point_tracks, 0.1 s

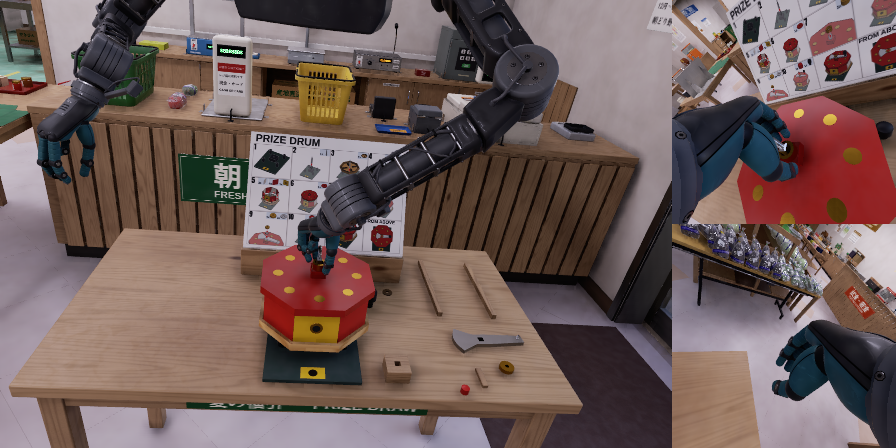R -498 -97 867, -10 88 47, -56 34 -75, 22, tips 15 29 124, 24 66 126, 7 65 125, -10 41 66. L -36 80 970, -8 87 48, 54 44 -71, 40, tips 15 -19 124, 23 -74 126, 6 -74 125, -10 -41 64. Base. Camera 1516, 10 -88 -47
0: (61.6, 108.9, 0.811)
1: (83.7, 169.0, 0.883)
2: (61.7, 174.6, 0.851)
3: (0.015, 0.029, 0.124)
4: (0.024, 0.066, 0.126)
5: (0.007, 0.065, 0.125)
6: (-0.010, 0.041, 0.066)
10: (322.0, 210.8, 0.913)
11: (325.5, 268.1, 0.949)
12: (310.9, 253.9, 0.992)
13: (0.015, -0.019, 0.124)
14: (0.023, -0.074, 0.126)
15: (0.006, -0.074, 0.125)
16: (-0.010, -0.041, 0.064)
base: (0.000, 0.000, 0.000)

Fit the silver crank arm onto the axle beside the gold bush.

0: (61.6, 108.9, 0.811)
1: (83.7, 169.0, 0.883)
2: (61.7, 174.5, 0.851)
6: (-0.010, 0.040, 0.065)
10: (322.3, 207.7, 0.910)
11: (327.1, 266.5, 0.942)
12: (310.1, 250.1, 0.992)
13: (0.015, -0.014, 0.124)
14: (0.024, -0.079, 0.126)
15: (0.006, -0.079, 0.125)
16: (-0.010, -0.041, 0.066)
